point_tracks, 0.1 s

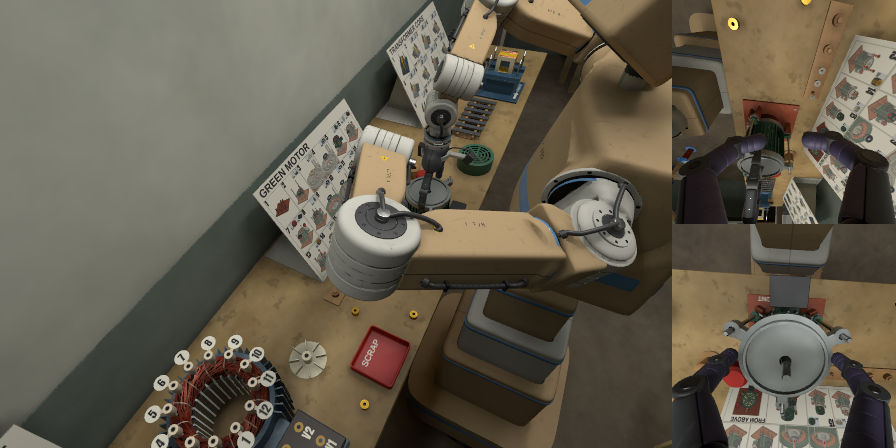R 239 -87 975, 9 65 76, -47 70 -54, 108, tips 0 -62 146, 0 63 146. L 116 1 860, 19 36 91, -94 -19 28, 36, tips 0 27 130, 0 -26 130. Base. Camera 862, -9 -65 -76
0: (434.7, 151.1, 0.884)
1: (438.2, 172.7, 1.009)
2: (420.9, 205.8, 0.940)
3: (0.000, -0.062, 0.146)
4: (0.000, 0.063, 0.146)
10: (382.9, 201.2, 0.751)
11: (375.0, 220.8, 0.868)
12: (399.8, 225.7, 0.853)
13: (0.000, 0.027, 0.130)
14: (0.000, -0.026, 0.130)
base: (0.000, 0.000, 0.000)

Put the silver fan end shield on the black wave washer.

0: (434.8, 150.9, 0.884)
1: (438.6, 172.1, 1.011)
2: (420.6, 206.3, 0.939)
3: (0.000, -0.065, 0.147)
4: (0.000, 0.065, 0.147)
10: (382.8, 201.1, 0.751)
11: (374.9, 220.8, 0.868)
12: (399.7, 225.7, 0.853)
